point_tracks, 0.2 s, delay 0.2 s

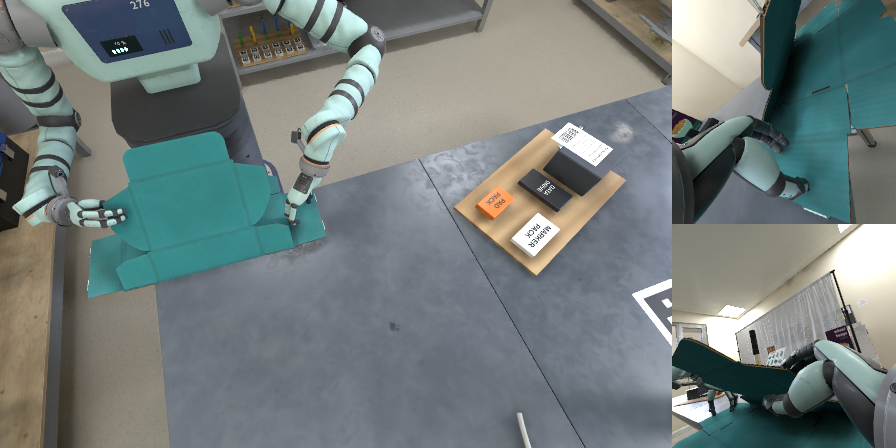R -451 -32 728, 94 -14 30, 33 45 -83, 31, tips 13 18 105, 18 61 105, 3 62 105. L -83 -34 825, 2 48 88, 52 -76 40, 48, tips 13 -9 104, 18 -70 105, 3 -69 105. Base. Camera 1483, -2 -47 -88
0: (52.8, 215.9, 0.692)
1: (122.7, 203.1, 0.749)
2: (118.4, 213.1, 0.707)
3: (0.013, 0.018, 0.105)
4: (0.018, 0.061, 0.105)
5: (0.003, 0.062, 0.105)
10: (294.2, 179.1, 0.720)
11: (308.2, 198.4, 0.839)
12: (292.4, 219.5, 0.811)
13: (0.013, -0.009, 0.104)
14: (0.018, -0.070, 0.105)
15: (0.003, -0.069, 0.105)
base: (0.000, 0.000, 0.000)

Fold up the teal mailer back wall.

0: (58.9, 215.6, 0.710)
1: (127.1, 205.1, 0.770)
2: (122.9, 212.3, 0.727)
3: (0.013, 0.017, 0.105)
5: (0.004, 0.060, 0.104)
10: (294.8, 181.8, 0.726)
11: (309.1, 199.5, 0.846)
12: (292.7, 221.6, 0.818)
13: (0.012, -0.009, 0.104)
14: (0.018, -0.069, 0.105)
15: (0.003, -0.076, 0.107)
